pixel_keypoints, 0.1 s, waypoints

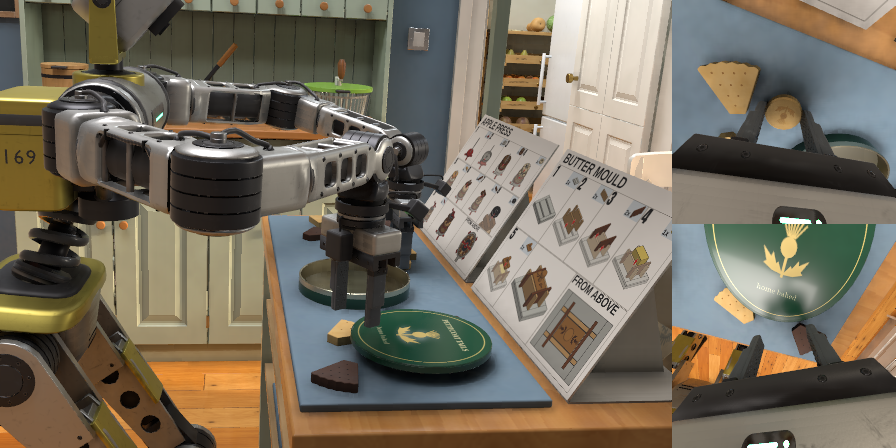R 26 114 1031, -5 96 27, 62 24 -75, 60. L 120 64 1458, -5 96 26, 21 27 -94, 49. Base. Camera 471, 5 -96 -26

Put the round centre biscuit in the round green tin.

R524497500501611500537639500 L566449498567549500558534496 B500500500
